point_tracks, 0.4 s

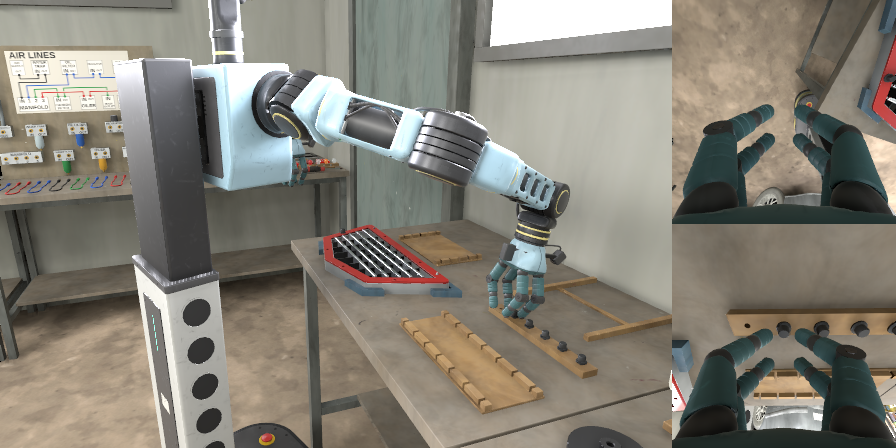R 334 160 921, -23 95 20, 31 27 -91, 22, tips 18 -19 131, 19 19 131, -19 19 131, -19 -19 131. L -137 -138 1511, 2 96 29, 62 22 -76, 20, tips 19 18 131, 19 -18 131, -19 -18 131, -19 18 131. Base. Camera 467, -2 -96 -29
0: (526.6, 247.3, 0.897)
1: (500.6, 301.0, 0.940)
2: (514.4, 310.3, 0.902)
3: (0.018, -0.019, 0.131)
4: (0.019, 0.019, 0.131)
5: (-0.019, 0.019, 0.131)
6: (-0.019, -0.019, 0.131)
10: (290.1, 141.6, 1.476)
11: (295.4, 180.6, 1.496)
12: (288.4, 178.7, 1.526)
13: (0.019, 0.018, 0.131)
14: (0.019, -0.018, 0.131)
15: (-0.019, -0.018, 0.131)
16: (-0.019, 0.018, 0.131)
base: (0.000, 0.000, 0.000)

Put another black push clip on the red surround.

0: (526.0, 249.9, 0.899)
1: (500.7, 303.7, 0.941)
2: (513.7, 312.4, 0.905)
3: (0.018, -0.017, 0.131)
4: (0.019, 0.017, 0.131)
5: (-0.019, 0.017, 0.131)
6: (-0.019, -0.017, 0.131)
10: (290.1, 141.6, 1.476)
11: (295.3, 180.6, 1.495)
12: (288.3, 178.7, 1.526)
13: (0.018, 0.019, 0.131)
14: (0.019, -0.019, 0.131)
16: (-0.019, 0.019, 0.131)
